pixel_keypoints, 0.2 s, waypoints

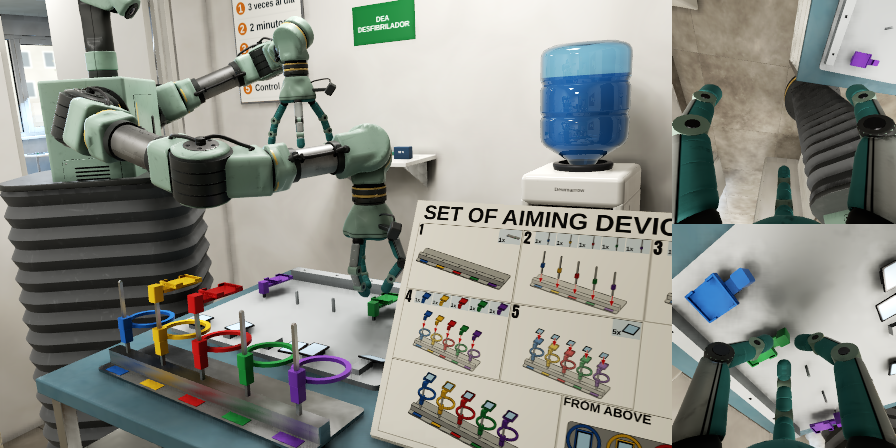R 64 109 1049, 5 98 19, -99 2 13, 29, tips 0 -23 146, 20 11 146, -20 11 147. L -85 -202 1425, 6 98 21, 6 21 -98, 142, tips 0 82 147, 71 -41 147, -71 -41 147. Base. Camera 407, -6 -98 -21

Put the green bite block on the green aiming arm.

R534501504548600504524600503t500503498i496498498m505497498 L460297500 B500500500
